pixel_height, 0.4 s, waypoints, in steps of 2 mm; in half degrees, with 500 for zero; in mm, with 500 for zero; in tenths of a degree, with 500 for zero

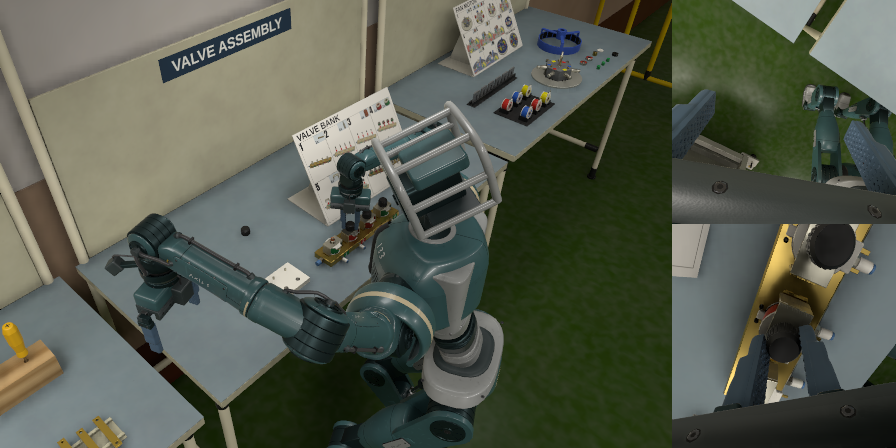R 41 1148 1308, 1 100 0, 99 -1 -12, 27. L -294 850 699, 0 100 0, 38 0 92, 110. Base. Camera 2039, 0 66 75, 100 0 0

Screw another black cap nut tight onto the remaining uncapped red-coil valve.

R349223446500513500511 L175320594
